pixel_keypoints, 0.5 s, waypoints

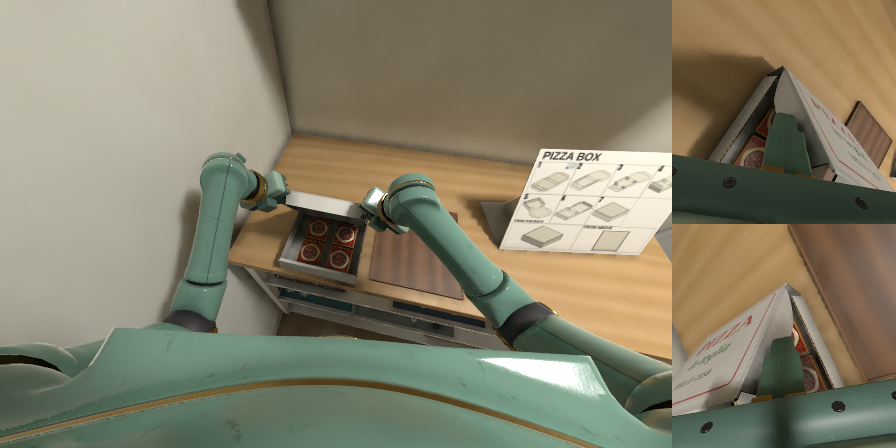R 95 -18 583, -16 10 98, 82 57 8, 0. L -137 -64 613, 34 11 93, 89 -36 -28, 0. Base. Camera 1513, 0 -55 -83

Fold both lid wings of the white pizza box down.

R552486503530492502536498502 L419457504453469501444475505 B500500500
